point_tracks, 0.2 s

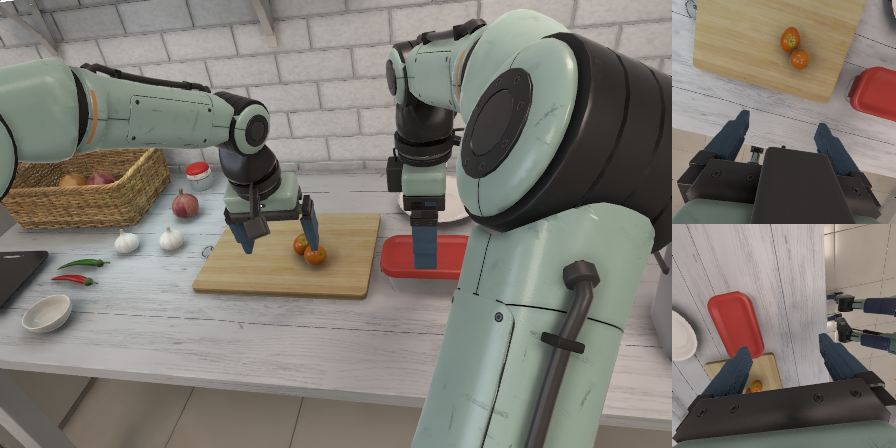R 123 14 624, 14 79 59, -18 61 -77, 94. L -85 27 711, 15 65 74, 99 -5 -16, 94. Camera 594, -14 -79 -59
0: (423.7, 155.5, 0.553)
1: (426.8, 208.9, 0.668)
2: (424.2, 261.5, 0.581)
10: (258.4, 184.9, 0.621)
11: (315.9, 238.6, 0.702)
12: (244.6, 241.8, 0.720)

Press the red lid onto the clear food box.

done
